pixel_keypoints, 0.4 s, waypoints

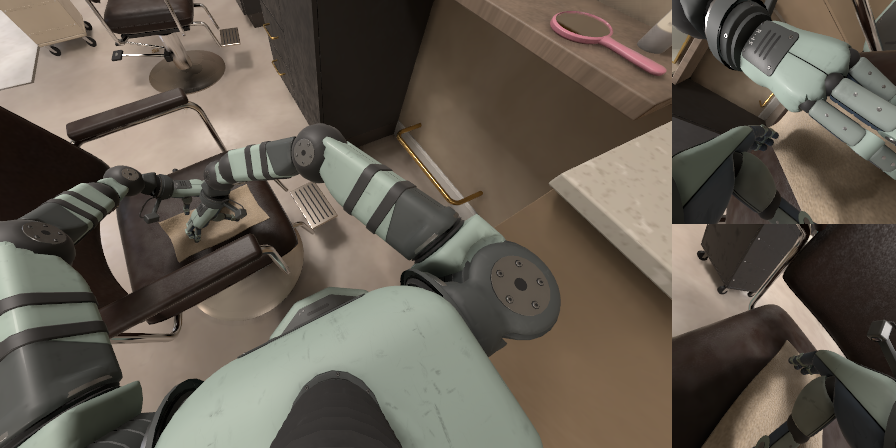R -348 17 658, -1 43 90, -86 46 -23, 81, tips 11 -22 97, 17 100 99, 3 101 98, -11 102 95. L -395 -61 692, 1 42 91, -86 47 -21, 81, tips 12 22 97, 18 -101 97, 3 -102 98, -11 -102 95. Camera 633, 0 -43 -90

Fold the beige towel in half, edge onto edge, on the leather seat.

R366484544403501537370524538t501500499i500503497m500500500r500500500 L356443544364484540392464536t501500500i500500500m500500500r500500500
